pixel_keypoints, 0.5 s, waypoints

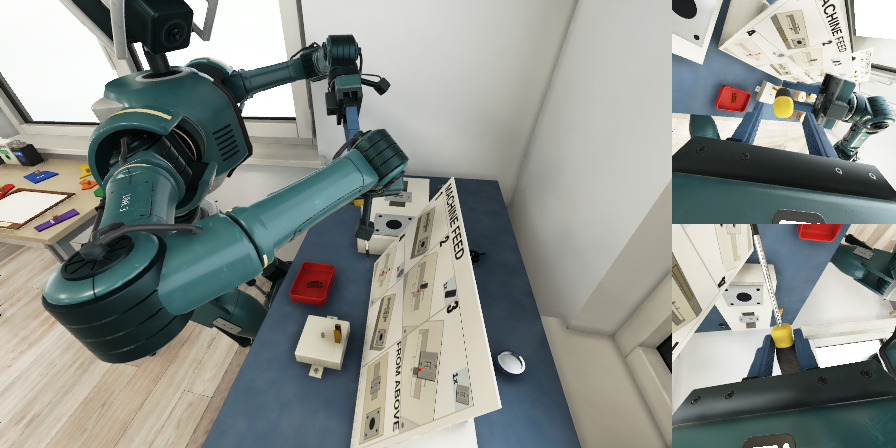R 48 -57 600, -3 12 99, -99 12 -4, 27. L 36 -157 617, 13 98 -12, 2 -13 -99, 55. Base. Camera 577, -7 -78 -62

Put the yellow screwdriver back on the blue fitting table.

R531431500528454499519456501 L509300500 B500500546
